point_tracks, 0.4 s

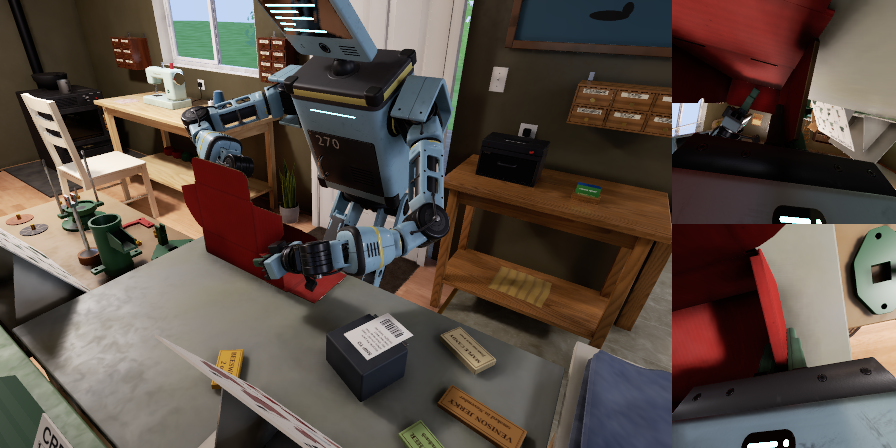R -335 30 1170, -22 95 21, -81 -30 50, 10. L -198 97 988, -74 10 66, -58 40 -71, 2. Base. Camera 1424, 2 -88 -48
0: (232.3, 194.7, 1.145)
1: (229.0, 234.1, 1.162)
2: (222.6, 231.1, 1.177)
10: (289.2, 258.4, 0.909)
11: (255.4, 262.3, 0.980)
12: (261.7, 258.2, 0.996)
base: (0.000, 0.000, 0.000)

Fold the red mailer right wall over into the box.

0: (232.3, 196.2, 1.145)
1: (228.1, 235.0, 1.167)
2: (223.7, 232.9, 1.177)
10: (289.4, 259.4, 0.909)
11: (255.8, 263.0, 0.981)
12: (261.5, 259.3, 0.995)
